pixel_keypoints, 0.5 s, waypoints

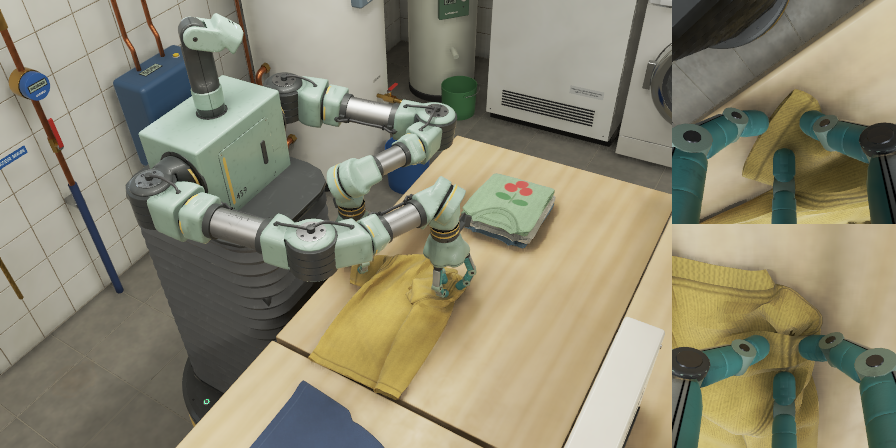R 245 132 1452, 16 75 64, 42 53 -73, 26, tips 0 -21 147, 18 11 146, -18 11 147. L 49 87 1545, 10 75 65, 62 -56 55, 28, tips 0 22 147, 19 -11 147, -19 -11 147. Base. Camera 1900, -9 -75 -65

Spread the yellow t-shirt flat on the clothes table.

R608529500604578502618600498t500500500i500500500m500500500 L516499503527547504513568501t500499500i500500500m499499500 B500500500
